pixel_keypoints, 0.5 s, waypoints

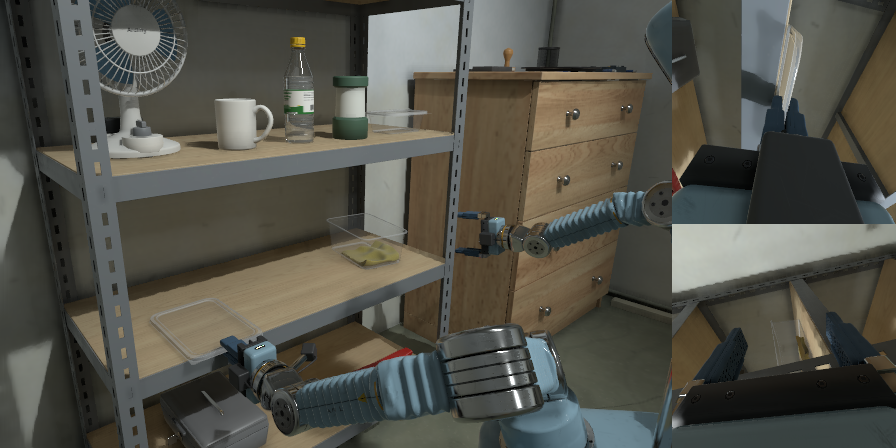R 355 25 1396, -75 -7 66, 9 97 21, 94. L -196 226 904, -65 -23 73, 0 -96 -29, 6. Camera 942, 0 -96 -29

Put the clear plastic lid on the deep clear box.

R663517500 L455605624422569616423583614
